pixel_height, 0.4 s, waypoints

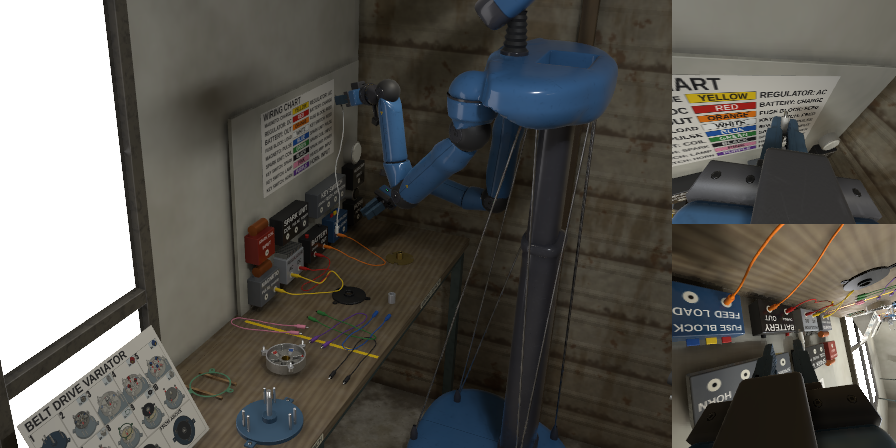R 117 1092 2521, -78 50 -37, 43 0 -90, 26. L 20 662 2463, -64 31 70, 74 0 67, 11. Base. Camera 1256, 0 41 91, 100 -1 0

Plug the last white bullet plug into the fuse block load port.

L340099595500500500490
